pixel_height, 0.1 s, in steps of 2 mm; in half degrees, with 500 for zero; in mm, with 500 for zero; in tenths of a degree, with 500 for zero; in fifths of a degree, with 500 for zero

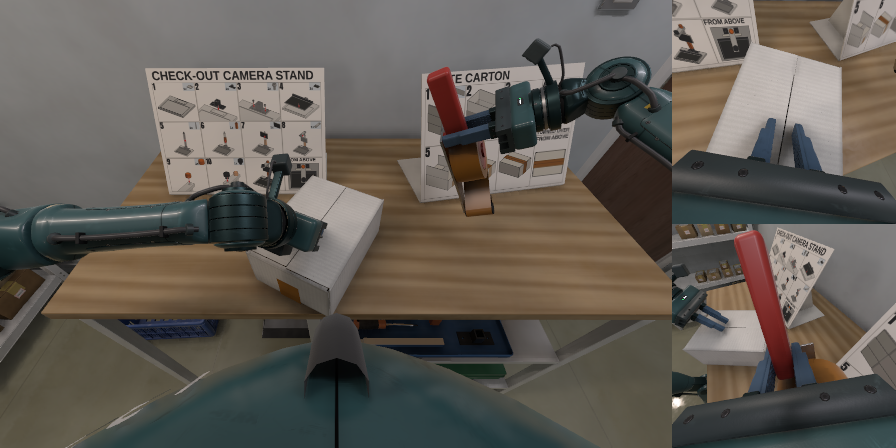R 206 264 453, -80 51 33, 29 -15 94, 22. L -47 388 341, 30 74 60, 89 0 -45, 24. Base. Head 0 48. Camera 1358, 0 74 67, 100 0 0

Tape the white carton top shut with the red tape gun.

R447125554504503512478 L310228483499500500499
